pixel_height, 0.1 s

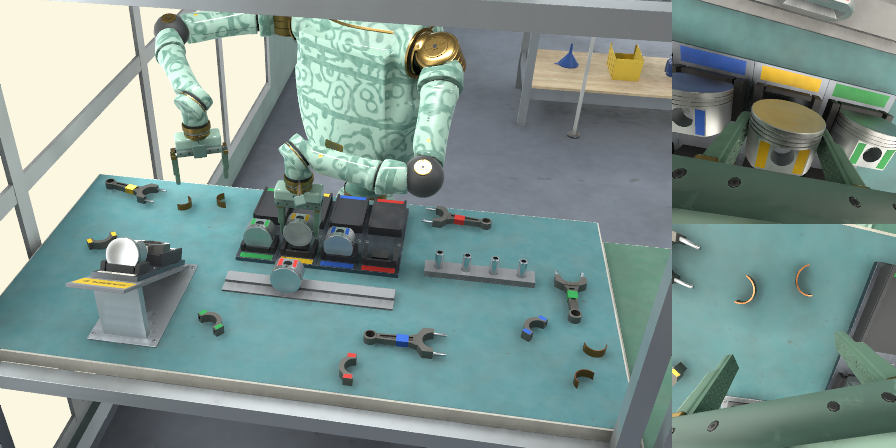R -334 1022 1690, 1 100 0, 97 -1 24, 110. L -80 1077 1536, -1 100 0, -99 -1 16, 71. Base. Camera 1152, 0 57 82, 100 -1 0

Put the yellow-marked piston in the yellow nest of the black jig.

R201175130 L299231066500500500484 B500500500
